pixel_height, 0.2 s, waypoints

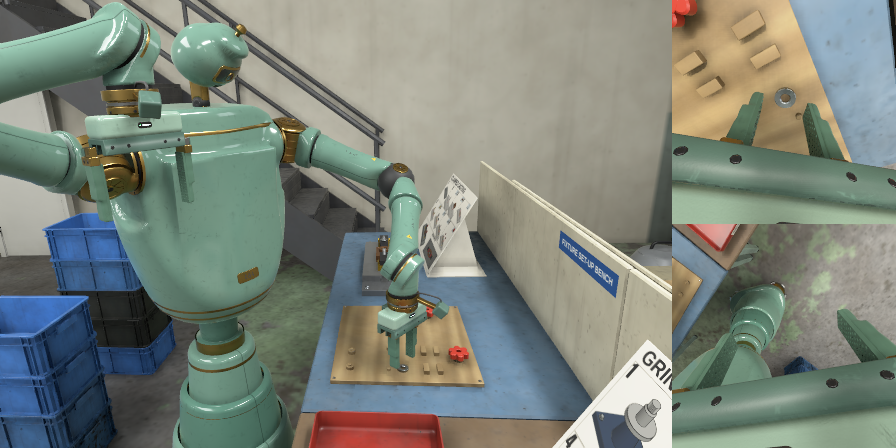R -268 137 608, 0 100 0, -64 0 -76, 110. L 121 556 846, 0 100 0, -72 0 -70, 45. Base. Camera 588, -1 28 96, 100 4 0

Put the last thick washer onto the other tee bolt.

L402359022 B500500500
